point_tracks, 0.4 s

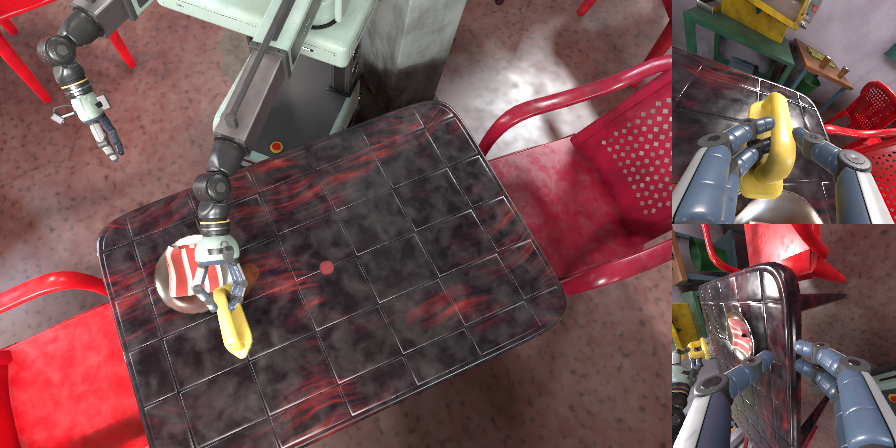R -537 -172 1140, 27 82 51, -31 -42 85, 22, tips 0 -20 146, 12 19 147, -12 19 147. L -241 168 991, 5 99 10, -87 10 -48, 14, tips 0 17 144, 12 -18 146, -12 -11 145. Camera 1860, 0 -34 -94
0: (86.4, 104.9, 1.079)
1: (112.1, 154.6, 1.122)
2: (113.6, 149.4, 1.158)
3: (0.000, -0.020, 0.146)
4: (0.012, 0.019, 0.147)
5: (-0.012, 0.019, 0.147)
10: (215.9, 246.6, 0.979)
11: (212.3, 304.4, 0.983)
12: (228.3, 301.5, 0.999)
13: (0.000, 0.017, 0.144)
14: (0.012, -0.018, 0.146)
15: (-0.012, -0.011, 0.145)

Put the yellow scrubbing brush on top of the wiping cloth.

4: (0.012, 0.020, 0.147)
5: (-0.012, 0.020, 0.147)
10: (194.9, 211.1, 1.004)
11: (189.7, 266.9, 1.011)
12: (199.2, 266.4, 1.020)
13: (0.000, -0.001, 0.136)
14: (0.012, -0.002, 0.140)
15: (-0.012, 0.002, 0.140)
